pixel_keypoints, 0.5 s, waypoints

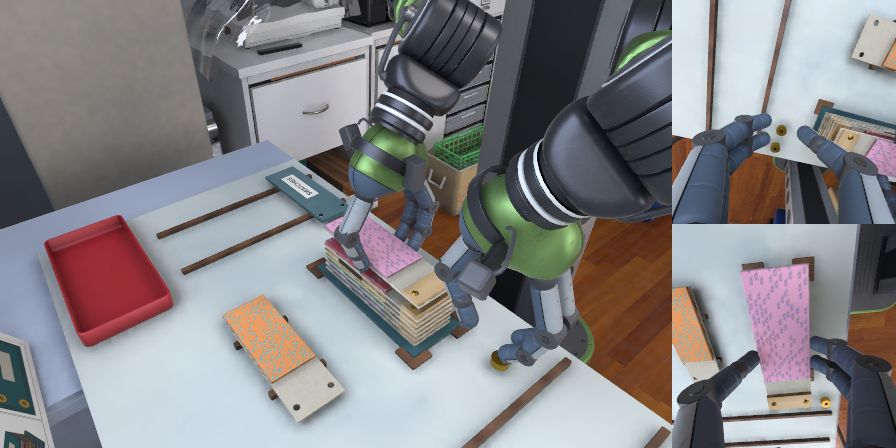R 58 27 550, 3 80 60, 81 -37 46, 53, tips 0 -35 145, 12 35 146, -12 35 146. L 140 92 419, 3 80 60, -72 -40 57, 28, tips 0 23 145, 12 -22 146, -12 -22 146. Base. Camera 446, -3 -80 -60

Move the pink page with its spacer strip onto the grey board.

R553379481529534490566504478t500506499i500495499m500495499 L682491500629630503681676497t500500500i500501500m500500500 B500500500
